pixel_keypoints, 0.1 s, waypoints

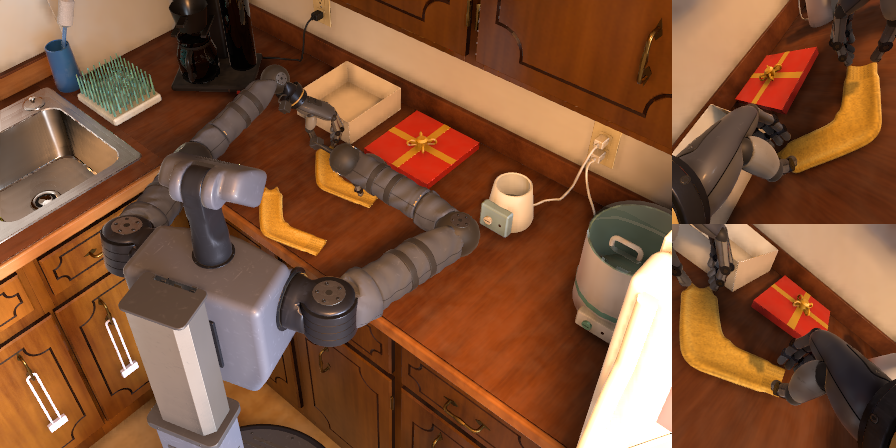R 74 -93 1970, 0 62 78, 62 -61 49, 25, tips 15 27 125, 21 67 125, 4 67 125, -12 68 122, -27 70 109. L -28 -218 2102, 11 78 62, -99 13 1, 25, tips 15 -27 124, 21 -67 125, 4 -67 126, -12 -68 122, -27 -69 109. Camera 1381, -5 -70 -71

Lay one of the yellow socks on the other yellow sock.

R530393500524450501533436499t500500500i500499500m500500500r500500500l500500500 L483318500478378500498375500t500500500i500499500m500500500r500500500l500500500
